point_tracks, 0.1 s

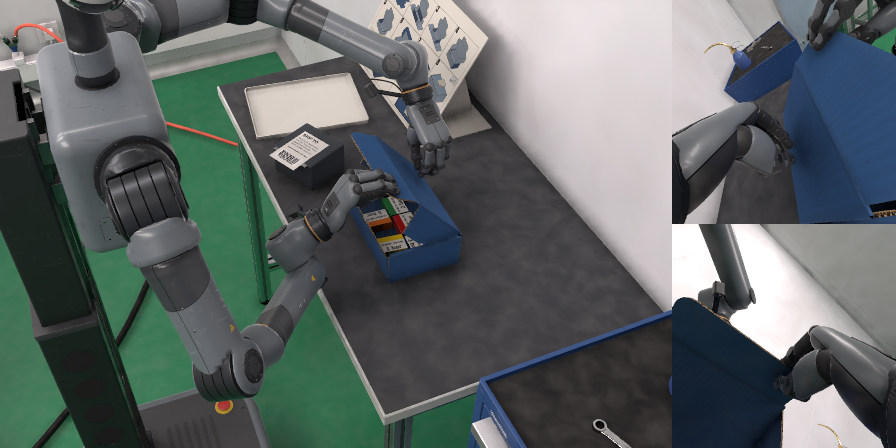R 97 -75 1572, 93 -15 32, 11 -74 -67, 0, tips 17 36 123, 24 51 125, 6 52 123, -13 52 122. L 177 -117 1712, -3 73 68, -53 -59 61, 6, tips 17 -36 124, 24 -58 125, 6 -58 125, -13 -40 67. Base. Camera 1271, -2 -71 -70
0: (327.0, 192.3, 1.533)
1: (385.9, 187.3, 1.579)
2: (387.5, 179.2, 1.565)
3: (0.017, 0.036, 0.123)
4: (0.024, 0.051, 0.125)
5: (0.006, 0.052, 0.123)
6: (-0.013, 0.052, 0.122)
10: (427.2, 118.2, 1.630)
11: (417.3, 162.7, 1.719)
12: (424.7, 169.5, 1.704)
13: (0.017, -0.036, 0.124)
14: (0.024, -0.058, 0.125)
15: (0.006, -0.058, 0.125)
16: (-0.013, -0.040, 0.067)
base: (0.000, 0.000, 0.000)

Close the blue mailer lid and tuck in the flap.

0: (327.5, 198.4, 1.545)
1: (386.6, 191.2, 1.586)
2: (387.7, 183.2, 1.573)
3: (0.020, 0.056, 0.116)
4: (0.023, 0.039, 0.120)
5: (0.006, 0.050, 0.122)
6: (-0.013, 0.049, 0.120)
10: (427.8, 118.4, 1.631)
11: (417.7, 162.8, 1.720)
12: (425.2, 169.7, 1.705)
